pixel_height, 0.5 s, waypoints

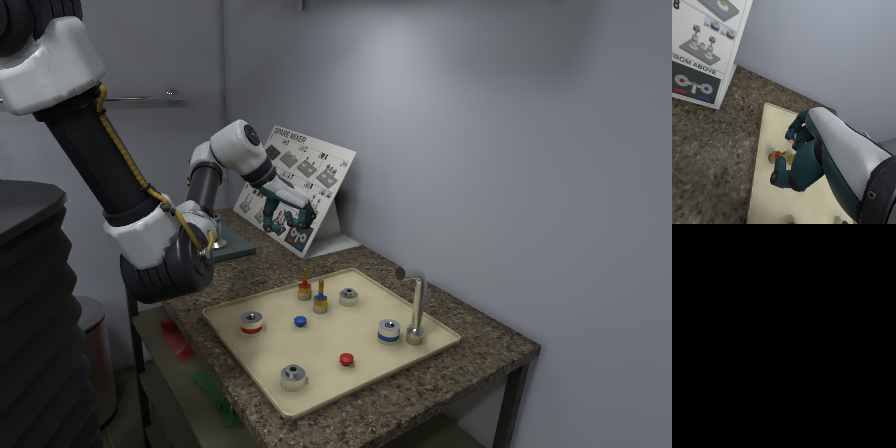R -80 374 915, -2 100 4, 96 0 28, 17, tips 17 24 107, 17 69 108, 7 44 74, -10 40 66, -21 39 59. Base. Camera 512, 2 36 93, 100 -5 0

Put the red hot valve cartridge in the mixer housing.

R304254105495521499499t500500500i500500500m500500500r500500499l501500499 B500500500
